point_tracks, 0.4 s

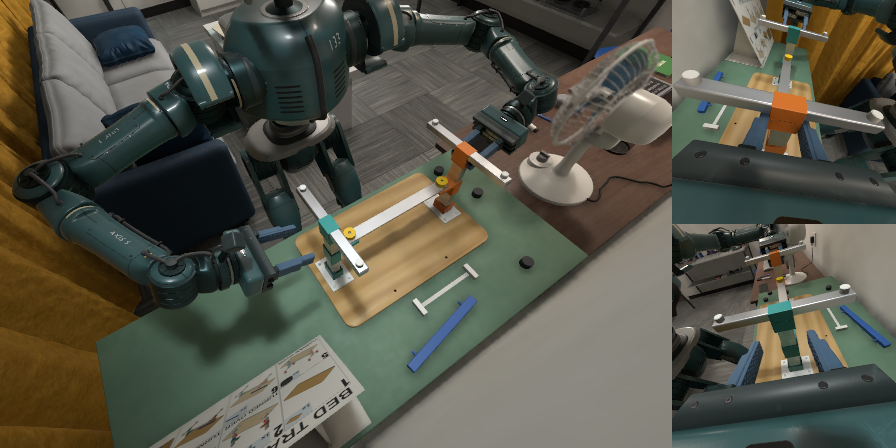R -71 38 560, 80 -23 56, 53 69 -49, 62. L 290 -150 682, -77 64 8, -52 -69 50, 38. Base. Camera 697, -4 -55 -83
0: (233.0, 263.1, 0.493)
1: (286.8, 228.2, 0.580)
2: (307.8, 260.4, 0.540)
10: (506.8, 121.2, 0.672)
11: (454.3, 149.1, 0.697)
12: (473.2, 164.2, 0.668)
base: (0.000, 0.000, 0.000)

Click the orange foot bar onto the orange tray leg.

0: (232.9, 263.1, 0.493)
1: (286.8, 228.2, 0.580)
2: (307.8, 260.4, 0.540)
10: (504.7, 125.8, 0.683)
11: (458.8, 157.9, 0.698)
12: (465.4, 163.2, 0.687)
